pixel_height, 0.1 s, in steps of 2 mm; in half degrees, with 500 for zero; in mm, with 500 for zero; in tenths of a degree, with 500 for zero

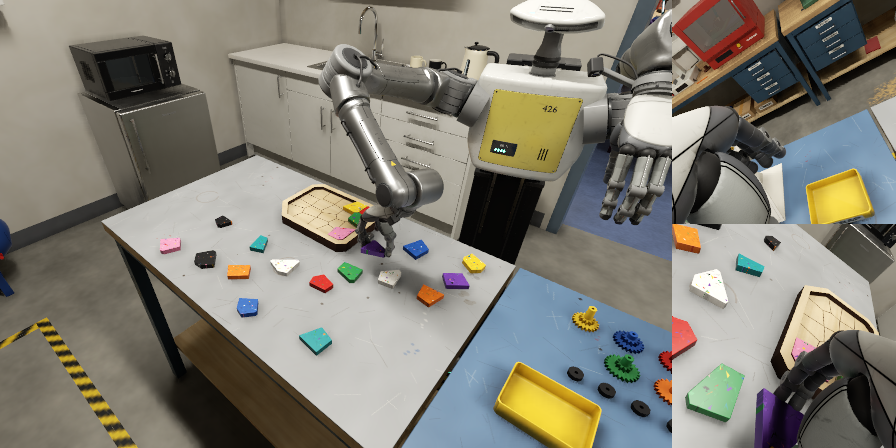R 103 612 755, 4 100 -4, -70 6 71, 55, tips 13 14 134, 25 84 135, 7 85 135, -11 46 60. L 433 304 510, 0 100 0, 42 0 91, 104, tips 9 10 133, 25 -112 135, 7 -113 135, -11 -113 131. Base. Camera 1543, 0 58 81, 100 0 0

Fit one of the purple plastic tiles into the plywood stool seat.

R363232465500493499485t501515498i499493499m500492498r500500500 L608192620500500500500 B500500500
